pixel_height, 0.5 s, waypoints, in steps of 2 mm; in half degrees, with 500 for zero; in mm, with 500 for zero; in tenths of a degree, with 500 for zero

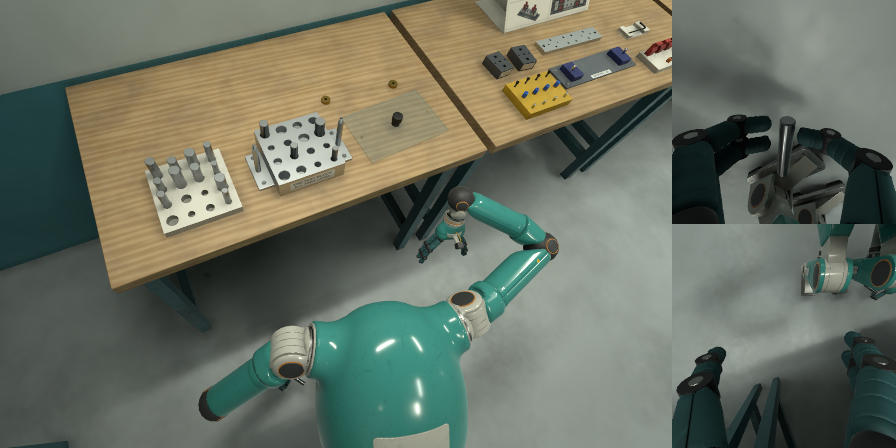R 438 1124 461, 5 94 -34, -99 0 -15, 126, tips 0 -75 146, 12 74 147, -12 74 147. L -52 1676 139, 15 98 -8, 51 -1 86, 25, tips 0 22 129, 12 -20 131, -12 -21 131. Base. Camera 1771, 7 89 44, 100 -8 0

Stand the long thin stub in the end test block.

R442253324i500500500m500500500 L289374045500500500501t500500500i500499500m500500500
